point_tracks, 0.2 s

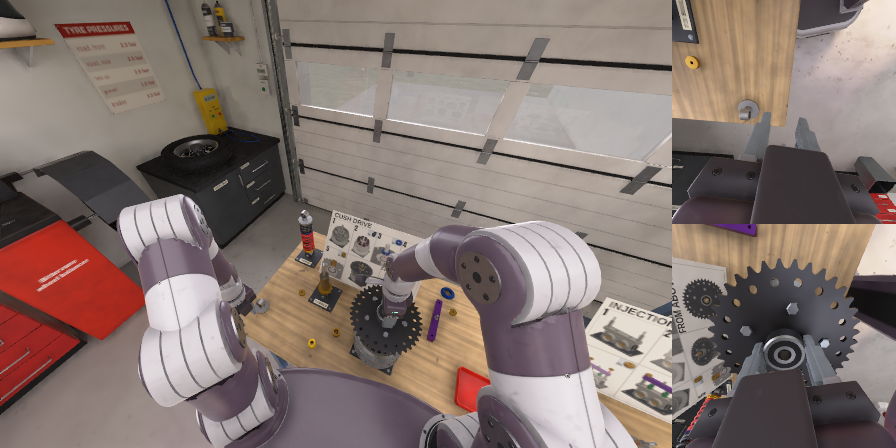R 147 256 646, -1 72 69, -11 68 -72, 54. L -287 294 713, 0 72 69, -53 58 -61, 37. Base. Camera 880, 0 -72 -69
0: (393.8, 290.4, 0.563)
1: (385.3, 300.0, 0.673)
2: (386.7, 324.9, 0.619)
10: (233.2, 296.6, 0.630)
11: (237.9, 322.9, 0.696)
12: (251.8, 308.0, 0.731)
base: (0.000, 0.000, 0.000)

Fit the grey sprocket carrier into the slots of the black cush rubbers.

0: (393.4, 290.9, 0.565)
1: (385.1, 303.0, 0.669)
2: (386.2, 322.2, 0.627)
10: (233.1, 296.7, 0.630)
11: (237.8, 322.9, 0.696)
12: (251.7, 308.0, 0.730)
base: (0.000, 0.000, 0.001)
